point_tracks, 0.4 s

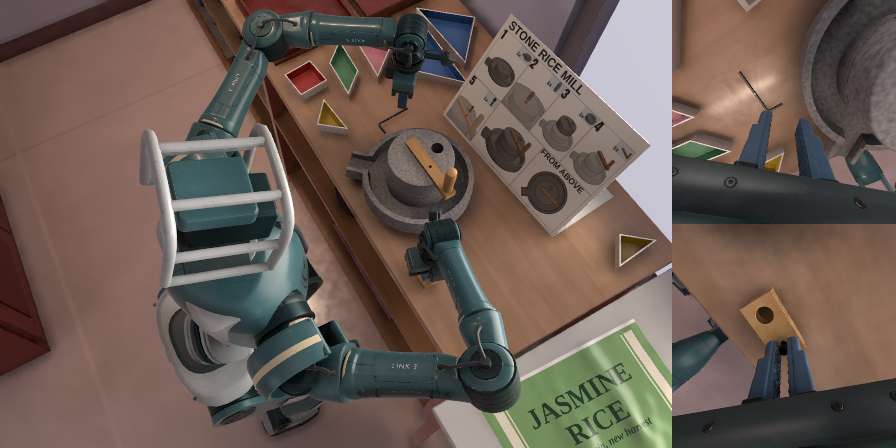R 206 111 1270, 3 43 90, 98 -17 4, 9. L 158 -294 1333, 3 41 91, -23 89 -39, 26. Base. Camera 2027, -4 -42 -91
0: (434.3, 252.7, 1.161)
1: (421.2, 274.3, 1.269)
2: (433.9, 272.0, 1.270)
10: (406.9, 62.4, 1.223)
11: (400.9, 104.7, 1.324)
12: (404.4, 88.9, 1.342)
base: (0.000, 0.000, 0.000)

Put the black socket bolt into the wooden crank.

0: (434.3, 252.8, 1.161)
1: (423.1, 274.0, 1.269)
2: (431.9, 272.4, 1.270)
10: (399.1, 48.0, 1.272)
11: (397.3, 90.0, 1.371)
12: (394.4, 74.7, 1.390)
